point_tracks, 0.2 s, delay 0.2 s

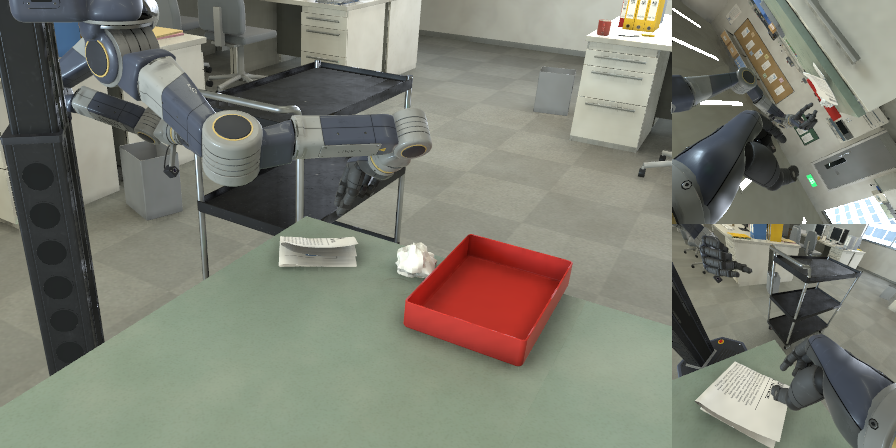R 8 -38 1292, -44 82 36, -10 -44 89, 14, tips 14 26 125, 15 67 126, 6 44 75, -10 40 66, -21 39 59. L -206 -171 1437, 100 0 6, -6 -36 93, 26, tips 15 -19 124, 15 -75 125, 6 -44 74, -10 -40 66, -21 -39 59. Camera 629, 3 -90 -44
0: (367.7, 150.3, 1.248)
1: (340.3, 207.2, 1.276)
2: (338.4, 199.8, 1.307)
3: (0.014, 0.026, 0.125)
4: (0.015, 0.067, 0.126)
5: (0.006, 0.044, 0.075)
6: (-0.010, 0.040, 0.066)
7: (-0.021, 0.039, 0.059)
10: (183.3, 143.8, 1.430)
11: (240.3, 141.4, 1.458)
12: (238.7, 146.7, 1.415)
13: (0.015, -0.019, 0.124)
14: (0.015, -0.075, 0.125)
15: (0.006, -0.044, 0.074)
16: (-0.010, -0.040, 0.066)
17: (-0.021, -0.039, 0.059)

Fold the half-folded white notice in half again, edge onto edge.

0: (369.4, 151.6, 1.249)
1: (342.4, 208.7, 1.276)
2: (340.5, 201.3, 1.307)
3: (0.015, 0.027, 0.124)
5: (0.006, 0.043, 0.074)
7: (-0.022, 0.039, 0.059)
10: (182.4, 143.9, 1.429)
11: (239.4, 141.4, 1.457)
12: (237.8, 146.8, 1.415)
15: (0.006, -0.044, 0.073)
17: (-0.022, -0.040, 0.058)
